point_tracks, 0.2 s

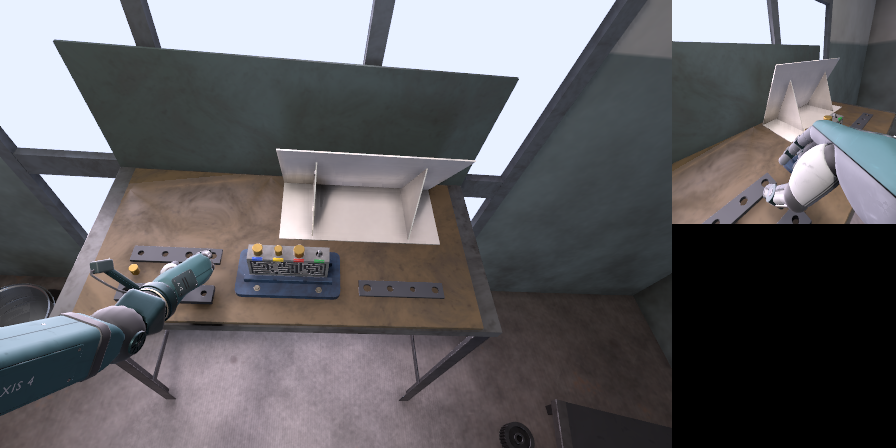R -292 72 714, -41 -11 90, 87 -35 35, 19, tips 15 23 124, 15 71 125, 6 43 74. Base. Camera 1638, 9 -59 -80
0: (189.9, 274.3, 0.605)
1: (176.8, 263.6, 0.707)
2: (196.9, 255.8, 0.721)
3: (0.015, 0.023, 0.124)
4: (0.015, 0.071, 0.125)
5: (0.006, 0.043, 0.074)
base: (0.000, 0.000, 0.000)

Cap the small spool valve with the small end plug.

0: (165.7, 278.2, 0.618)
1: (152.1, 269.8, 0.716)
2: (172.2, 260.6, 0.732)
